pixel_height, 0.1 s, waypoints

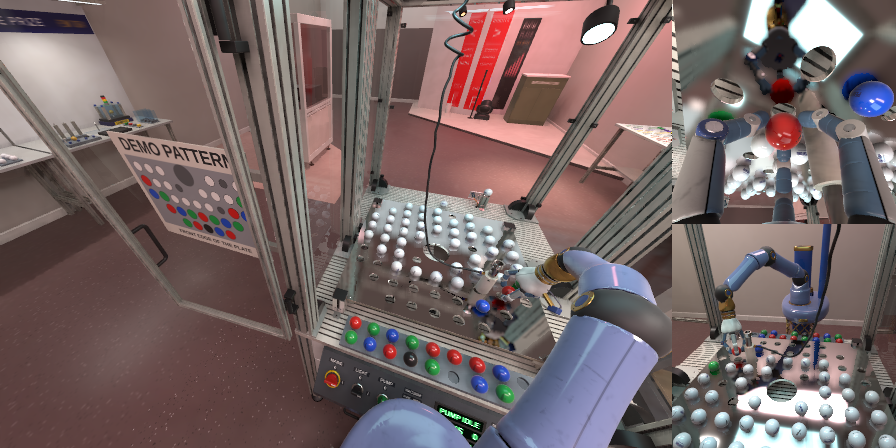R 605 678 460, -7 96 28, -92 -17 35, 38, tips 0 -27 146, 23 13 146, -23 13 145. Base. Head 20 39. Camera 778, 0 63 78, 100 0 0

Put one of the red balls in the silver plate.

R504292081501500499485t500507498i492495497m509495497 B500500500 E495503
